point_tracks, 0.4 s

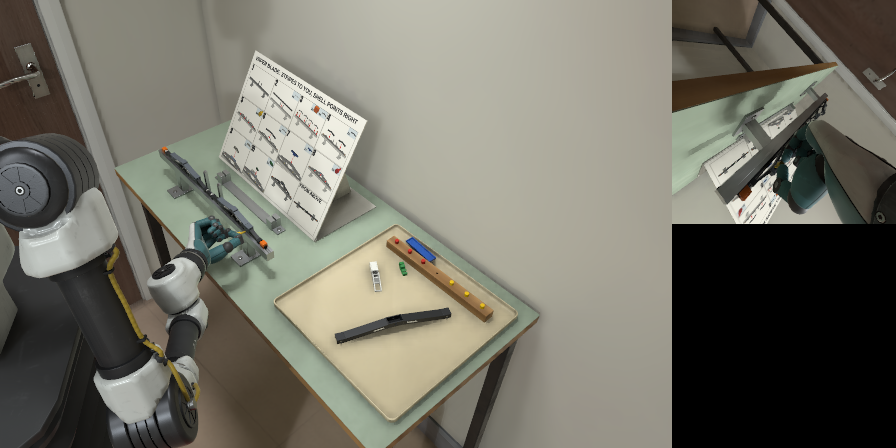R -204 16 1190, 76 -44 48, -61 -24 76, 0, tips 18 35 106, 19 54 107, 6 43 70, -10 40 63, -20 38 57. Base. Camera 916, 0 -73 -68
0: (187.4, 257.1, 1.132)
1: (240.4, 231.7, 1.182)
2: (235.8, 229.3, 1.197)
3: (0.018, 0.035, 0.106)
4: (0.019, 0.054, 0.107)
5: (0.006, 0.043, 0.070)
6: (-0.010, 0.040, 0.063)
7: (-0.020, 0.038, 0.057)
base: (0.000, 0.000, 0.000)

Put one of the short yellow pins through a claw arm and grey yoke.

0: (188.0, 256.3, 1.133)
1: (240.8, 230.9, 1.183)
2: (236.3, 228.5, 1.198)
3: (0.018, 0.038, 0.104)
4: (0.019, 0.050, 0.105)
7: (-0.020, 0.038, 0.056)
